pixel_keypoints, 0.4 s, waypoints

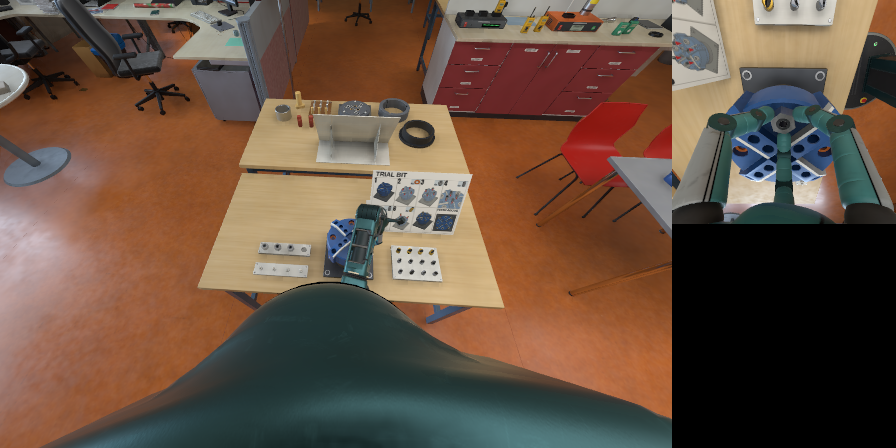R 133 49 870, 0 53 85, -55 71 -44, 28, tips 0 -22 153, 18 10 154, -21 12 153. Camera 962, 0 -53 -85

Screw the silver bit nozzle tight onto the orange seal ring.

R537492501535513497531522506t500510495i486492492m516491493
